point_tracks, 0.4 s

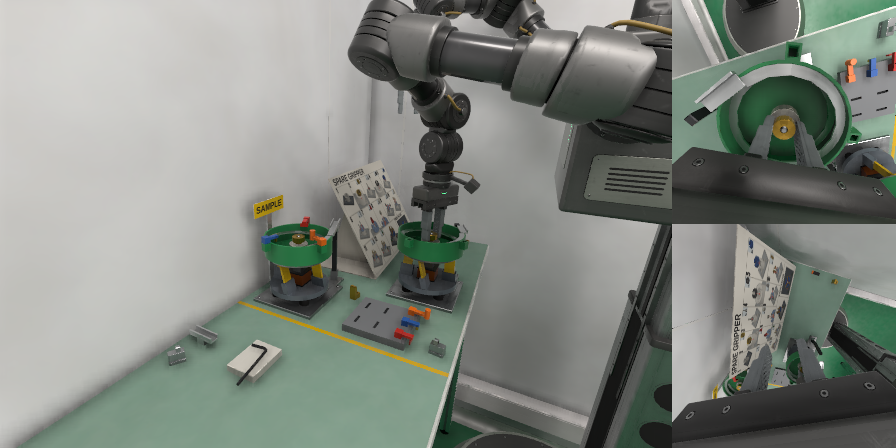R 214 -338 1006, -1 95 32, 100 1 0, 36. L 234 24 835, -1 95 32, -84 16 -52, 29. Base. Camera 442, 1 -95 -32
0: (410.7, 64.1, 0.968)
1: (397.8, 108.5, 1.006)
2: (416.8, 108.7, 1.006)
10: (435.6, 184.6, 0.797)
11: (423.4, 234.5, 0.822)
12: (437.2, 231.0, 0.848)
base: (0.000, 0.000, 0.000)

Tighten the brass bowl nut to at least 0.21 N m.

0: (410.4, 64.2, 0.969)
1: (397.6, 108.6, 1.007)
2: (416.5, 108.8, 1.007)
10: (435.4, 185.0, 0.798)
11: (425.8, 232.5, 0.840)
12: (434.5, 233.6, 0.833)
